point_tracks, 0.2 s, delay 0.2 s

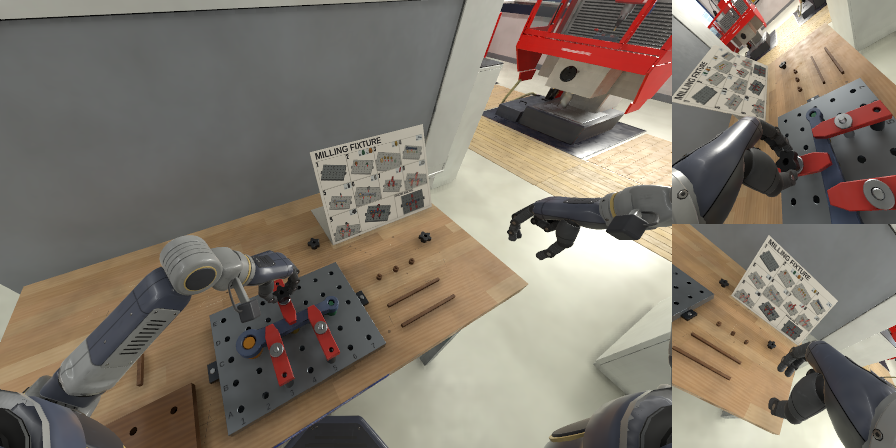R 396 40 502, 0 70 72, -44 -65 63, 41, tips 15 19 124, 24 74 125, 7 75 126, -10 40 66, -21 39 60. L -122 156 559, -1 69 72, -73 49 -48, 24, tips 15 -26 124, 24 -63 125, 6 -67 125, -10 -43 56, -22 -42 51. Base. Head 0 46. Camera 1481, 0 -70 -72
0: (568.5, 197.4, 0.416)
1: (542.6, 253.3, 0.484)
2: (515.0, 232.7, 0.521)
3: (0.015, 0.019, 0.124)
4: (0.024, 0.074, 0.125)
5: (0.007, 0.075, 0.126)
6: (-0.010, 0.040, 0.066)
7: (-0.021, 0.039, 0.060)
10: (271.9, 260.6, 0.473)
11: (273.0, 297.4, 0.549)
12: (289.3, 285.3, 0.570)
13: (0.015, -0.026, 0.124)
14: (0.024, -0.063, 0.125)
15: (0.006, -0.067, 0.125)
16: (-0.010, -0.043, 0.056)
17: (-0.022, -0.042, 0.051)
base: (0.000, 0.000, 0.000)
head: (-0.003, 0.798)

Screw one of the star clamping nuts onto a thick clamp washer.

0: (568.5, 197.3, 0.417)
1: (542.6, 253.3, 0.484)
2: (515.0, 232.7, 0.522)
3: (0.016, 0.019, 0.124)
6: (-0.010, 0.040, 0.065)
10: (271.8, 262.0, 0.473)
11: (275.2, 292.8, 0.559)
12: (288.0, 292.1, 0.560)
13: (0.017, -0.043, 0.119)
14: (0.022, -0.057, 0.123)
15: (0.006, -0.058, 0.121)
16: (-0.011, -0.043, 0.056)
17: (-0.021, -0.042, 0.051)
